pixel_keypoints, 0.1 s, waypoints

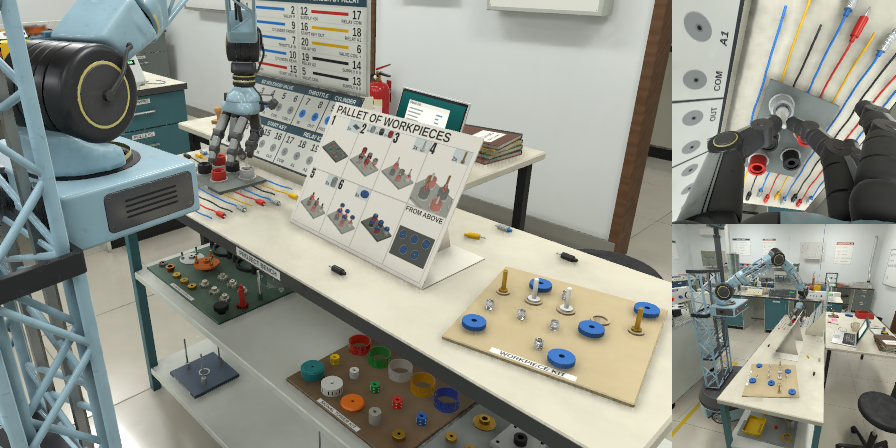R -247 -200 1621, -3 93 36, -50 29 -81, 3, tips 0 -14 176, 30 100 173, 0 12 178, -30 100 174. Base. Camera 566, -1 -91 -41

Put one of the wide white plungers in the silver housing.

R409325500412389498409392503t500505498i500500500m500493497r500500500 B500500500
